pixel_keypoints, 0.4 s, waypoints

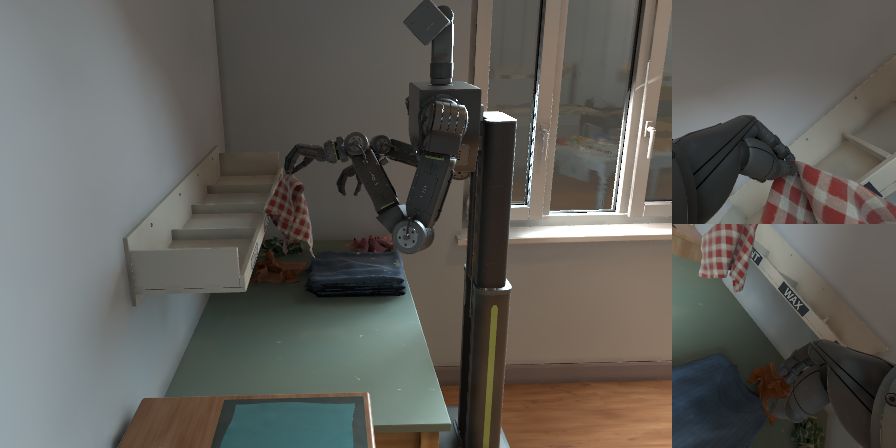R 49 -111 2100, -11 96 26, -95 -2 -32, 30, tips 12 18 104, 18 61 105, 3 61 105, -10 61 102, -23 63 92. L -131 -153 1679, -65 72 24, 76 62 20, 0, tips 13 -32 106, 17 -44 106, 3 -42 106, -11 -39 102, -23 -40 92. Base. Camera 867, -2 -95 -31

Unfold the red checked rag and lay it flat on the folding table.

R517402502518452501507451503t500500500i500500500m500500500r500500500 L480371502456421502451414502t501480493i500509497m501506497r500500500l500500500
